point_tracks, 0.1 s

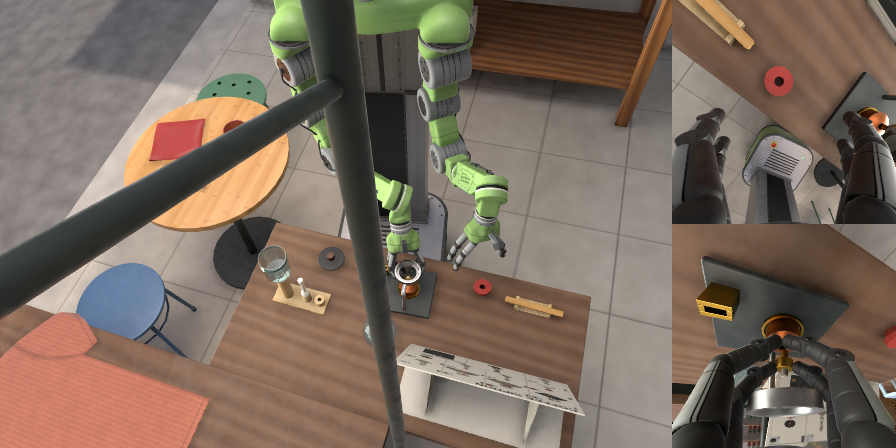R 209 145 1629, 17 87 47, 99 -15 -8, 0, tips 18 -9 144, 18 6 143, -18 17 146, -18 -16 146. L 403 91 1597, 3 70 71, -95 25 -21, 126, tips 18 74 147, 18 -74 147, -18 -74 147, -18 74 147. Base. Camera 2273, -13 -54 -83
0: (401.8, 237.6, 1.573)
1: (403.0, 273.2, 1.630)
2: (409.8, 272.2, 1.628)
3: (0.018, -0.009, 0.144)
4: (0.018, 0.006, 0.143)
5: (-0.018, 0.017, 0.146)
6: (-0.018, -0.016, 0.146)
10: (482.3, 225.6, 1.511)
11: (452.5, 261.4, 1.582)
12: (498.1, 248.3, 1.612)
13: (0.018, 0.074, 0.147)
14: (0.018, -0.074, 0.147)
15: (-0.018, -0.074, 0.147)
16: (-0.018, 0.074, 0.147)
base: (0.000, 0.000, 0.000)

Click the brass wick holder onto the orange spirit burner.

0: (401.8, 239.1, 1.574)
1: (403.0, 274.4, 1.632)
2: (409.8, 273.5, 1.630)
3: (0.018, -0.008, 0.143)
4: (0.018, 0.004, 0.142)
5: (-0.018, 0.005, 0.141)
6: (-0.018, -0.004, 0.142)
10: (482.3, 225.6, 1.511)
11: (452.5, 261.5, 1.582)
12: (498.1, 248.3, 1.612)
